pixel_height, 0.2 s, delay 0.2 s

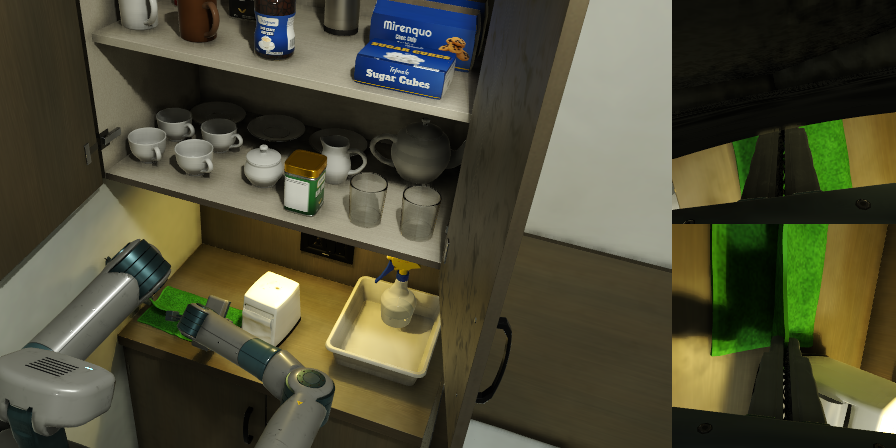R -204 1255 1307, 15 69 71, 28 -72 64, 3. L -432 1256 1391, -1 84 54, 35 -50 79, 3. Camera 1313, 4 57 82, 100 -7 0

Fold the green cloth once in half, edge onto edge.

R222336032496500501501 L142311031496499501501
